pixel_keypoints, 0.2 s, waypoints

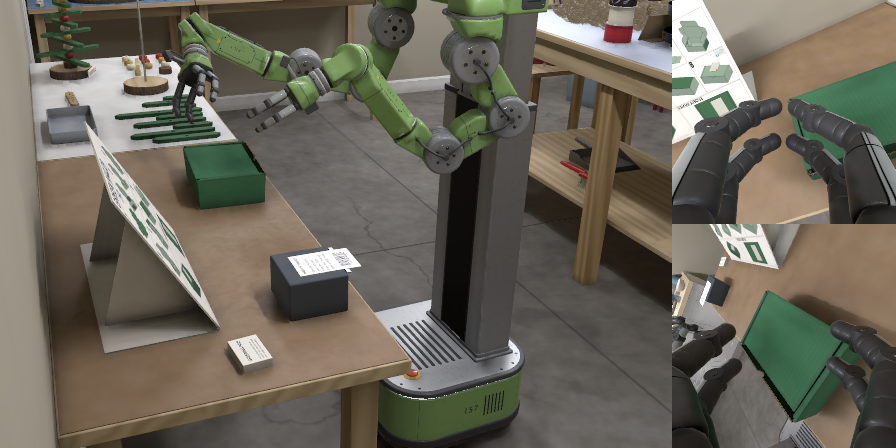R -347 -292 1926, 9 86 -51, -65 44 62, 82, tips 19 -49 146, 18 48 147, -18 49 146, -18 -50 147. L -177 -231 1748, -85 53 -3, -10 -11 99, 4, tips 18 11 146, 18 -10 146, -18 -10 146, -18 10 146. Base. Camera 1574, 1 -91 -42

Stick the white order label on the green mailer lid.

R360258487367312498355333502t500505500i500488500m500488500r500512500 L468312467421356468421353462t500504501i500496501m500496501r500504501 B500500500
